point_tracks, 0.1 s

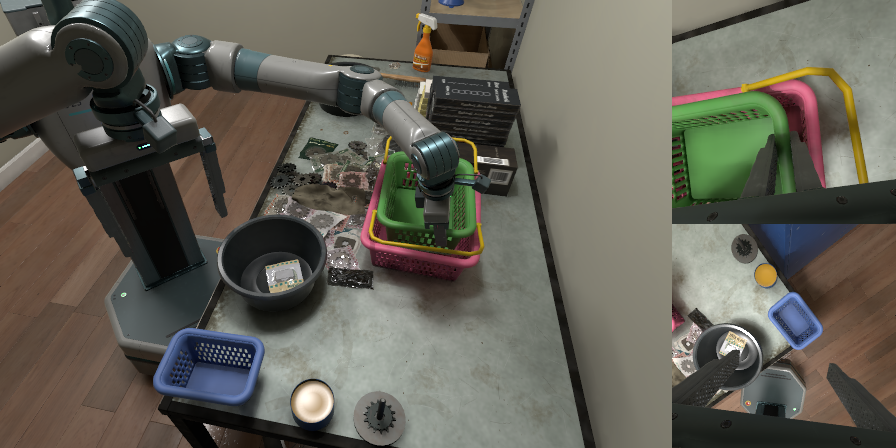R -232 2 594, 0 70 72, -83 40 -39, 128. L 242 28 949, 24 59 77, -20 81 -55, 18. Camera 834, 0 -70 -71
0: (146.9, 156.6, 0.508)
1: (222.0, 204.9, 0.623)
2: (120.8, 246.1, 0.565)
10: (437.7, 202.6, 0.856)
11: (439.9, 242.3, 0.938)
12: (440.9, 228.5, 0.959)

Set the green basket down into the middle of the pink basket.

0: (147.0, 156.8, 0.508)
1: (222.2, 205.0, 0.623)
2: (121.0, 246.3, 0.565)
10: (435.9, 210.7, 0.874)
11: (438.3, 245.3, 0.961)
12: (438.8, 238.2, 0.972)
